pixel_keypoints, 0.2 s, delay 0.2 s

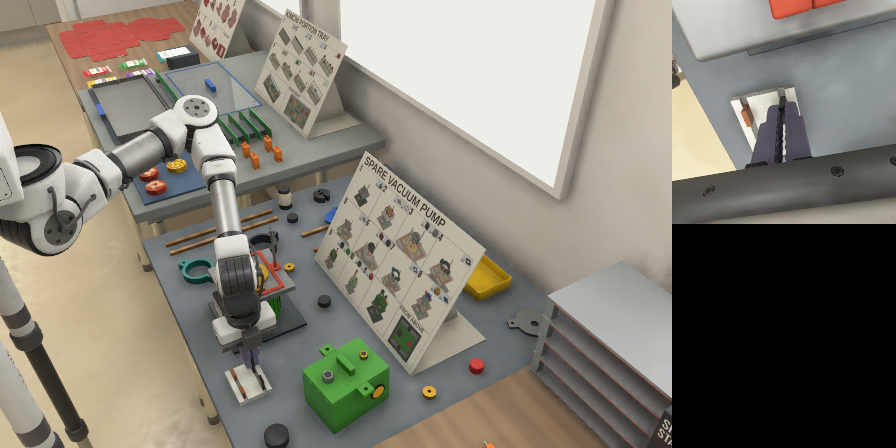R -170 271 1177, 3 80 60, 88 -30 36, 5. Base. Camera 953, -3 -80 -60

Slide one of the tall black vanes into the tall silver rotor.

R405621485409689487417684485 B500500500
